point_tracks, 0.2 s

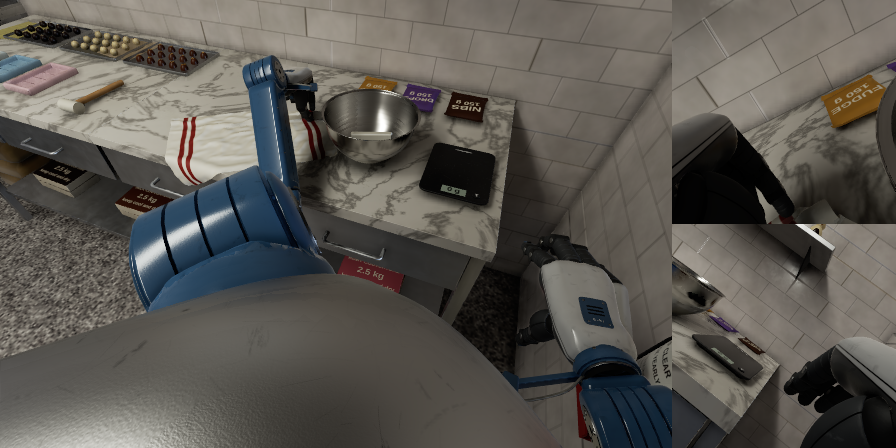R 343 122 611, 13 15 98, 18 -98 12, 136, tips 21 -15 175, 30 149 177, 6 149 178, -18 150 173, -40 147 146. L -82 -358 1088, 20 43 88, -17 90 -41, 10, tips 22 -44 177, 22 -89 178, 9 -62 105, -14 -57 94, -30 -56 85. Camera 593, 0 -67 -74
0: (562.9, 295.7, 0.494)
1: (523.1, 336.2, 0.602)
2: (532.8, 248.3, 0.621)
3: (0.021, -0.015, 0.175)
4: (0.030, 0.149, 0.177)
5: (0.006, 0.149, 0.178)
6: (-0.018, 0.150, 0.173)
7: (-0.040, 0.147, 0.146)
10: (298.1, 79.5, 0.982)
11: (308.2, 113.5, 1.082)
12: (310.1, 106.2, 1.094)
13: (0.022, -0.044, 0.177)
14: (0.022, -0.089, 0.178)
15: (0.009, -0.062, 0.105)
16: (-0.014, -0.057, 0.094)
17: (-0.030, -0.056, 0.085)

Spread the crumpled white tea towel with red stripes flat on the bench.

0: (562.8, 295.6, 0.494)
1: (523.0, 336.2, 0.602)
2: (532.7, 248.2, 0.621)
4: (0.030, 0.148, 0.177)
10: (297.4, 72.6, 0.967)
11: (307.6, 107.8, 1.066)
12: (309.6, 100.3, 1.079)
13: (0.022, -0.043, 0.177)
14: (0.021, -0.089, 0.178)
